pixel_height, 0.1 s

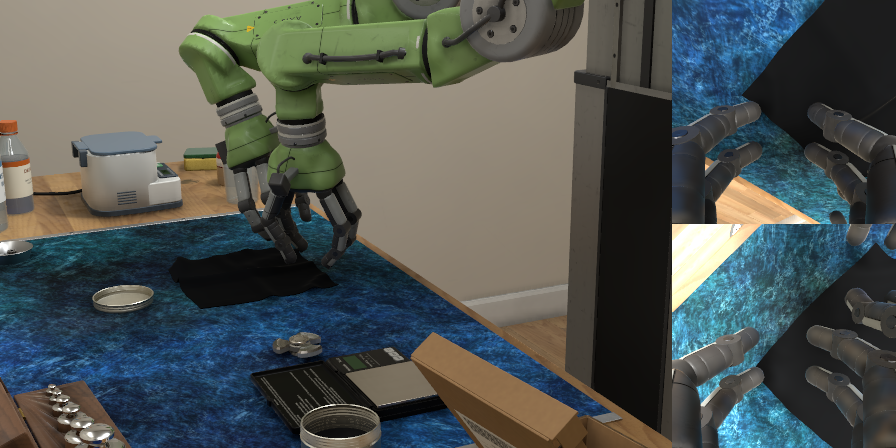R -79 389 1371, 35 93 -14, -36 0 -93, 36, tips 18 -26 146, 18 26 147, -18 26 146, -18 -26 146. L -38 398 1268, 6 99 14, -92 0 39, 36, tips 19 26 146, 18 -26 147, -18 -26 147, -18 26 147. Camera 439, -1 28 96, 100 2 0

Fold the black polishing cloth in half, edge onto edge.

R285221050501504500499t500501500i500500500m500500500r500500500 L313248041500500500499t500500500i500500500m500501500r500500500
